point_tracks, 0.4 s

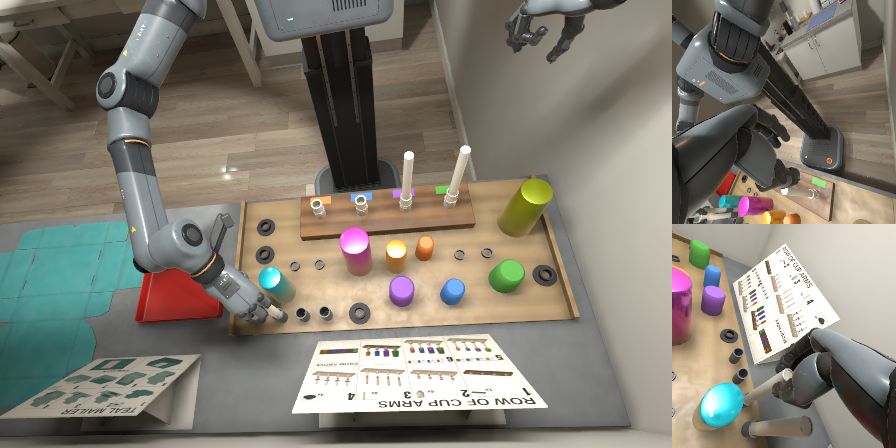R -166 165 773, 15 42 89, 70 59 -40, 12, tips 17 31 123, 25 60 124, 6 60 124, -13 40 63. L 354 -311 628, 14 44 89, 70 59 -40, 42, tips 17 -17 124, 26 -76 125, 6 -76 125, -13 -41 67. Base. Camera 948, -14 -43 -89
0: (236.2, 284.4, 0.665)
1: (253.5, 294.4, 0.779)
2: (262.7, 304.5, 0.766)
3: (0.017, 0.031, 0.123)
4: (0.025, 0.060, 0.124)
5: (0.006, 0.060, 0.124)
6: (-0.013, 0.040, 0.063)
10: (566.2, -26.5, 0.521)
11: (553.1, 53.1, 0.615)
12: (520.3, 39.1, 0.640)
13: (0.017, -0.017, 0.124)
14: (0.026, -0.076, 0.125)
15: (0.006, -0.076, 0.125)
16: (-0.013, -0.041, 0.067)
base: (0.000, 0.000, 0.000)

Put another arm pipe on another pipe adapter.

0: (222.2, 274.0, 0.610)
1: (244.8, 288.5, 0.721)
2: (251.0, 295.0, 0.714)
3: (0.019, 0.054, 0.115)
4: (0.024, 0.050, 0.121)
5: (0.006, 0.048, 0.119)
6: (-0.013, 0.040, 0.059)
10: (566.4, -26.7, 0.521)
11: (553.2, 53.0, 0.615)
12: (520.3, 39.0, 0.640)
14: (0.027, -0.077, 0.125)
